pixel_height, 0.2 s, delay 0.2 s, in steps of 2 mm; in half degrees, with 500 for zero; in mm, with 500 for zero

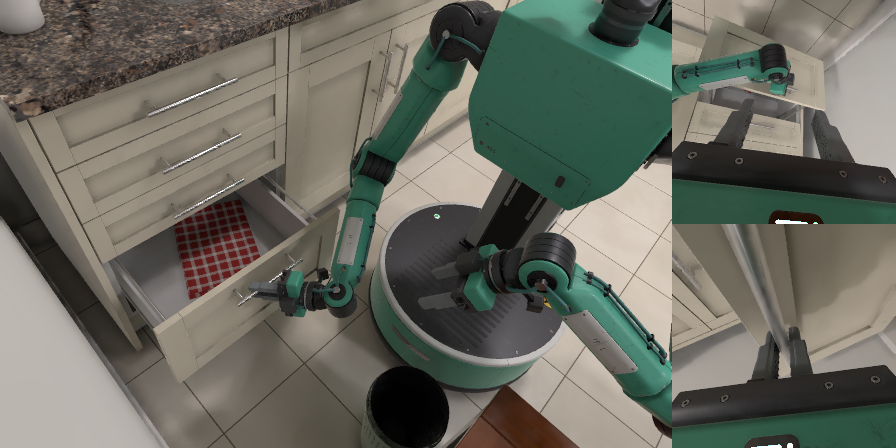R -92 945 569, -95 25 20, 21 96 -21, 12. L 249 676 432, -56 79 25, -47 -5 -88, 65. Camera 1353, 8 76 64, 99 -11 0

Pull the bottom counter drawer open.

R280315204499499500494 L433286339
